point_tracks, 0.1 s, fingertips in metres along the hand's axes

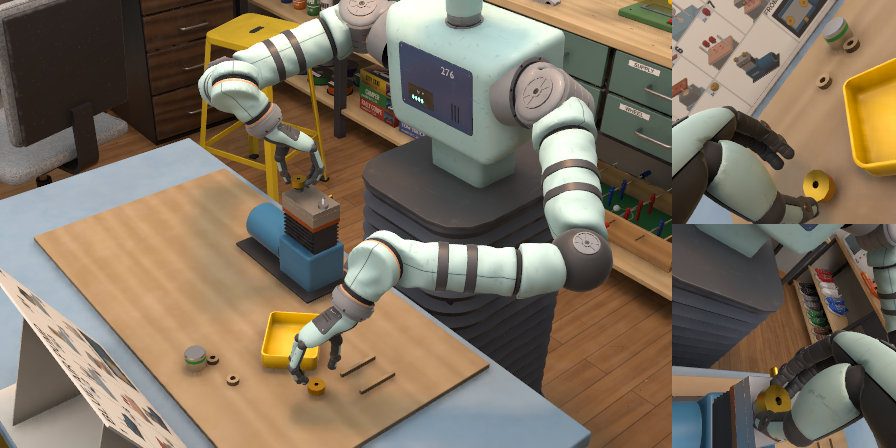R -65 -79 1495, 0 83 56, 100 3 -5, 21, tips 14 22 104, 18 56 105, 4 56 105. L -29 220 1307, 0 83 56, 88 -26 40, 38, tips 12 -14 105, 17 -65 106, 3 -65 105. Base. Camera 1767, 1 -83 -55
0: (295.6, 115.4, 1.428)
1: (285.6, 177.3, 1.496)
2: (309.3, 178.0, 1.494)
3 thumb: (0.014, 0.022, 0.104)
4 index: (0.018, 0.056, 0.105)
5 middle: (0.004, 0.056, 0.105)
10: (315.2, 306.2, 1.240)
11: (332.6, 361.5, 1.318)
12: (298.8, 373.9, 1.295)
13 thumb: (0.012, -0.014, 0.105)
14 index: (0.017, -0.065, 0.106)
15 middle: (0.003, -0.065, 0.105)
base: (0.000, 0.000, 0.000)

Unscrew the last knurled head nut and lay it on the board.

0: (296.6, 115.5, 1.427)
1: (286.6, 177.7, 1.493)
2: (309.0, 177.6, 1.494)
3 thumb: (0.015, 0.022, 0.104)
4 index: (0.018, 0.057, 0.105)
5 middle: (0.004, 0.057, 0.105)
10: (315.5, 306.3, 1.239)
11: (332.9, 361.5, 1.318)
12: (298.9, 373.9, 1.295)
13 thumb: (0.012, -0.015, 0.105)
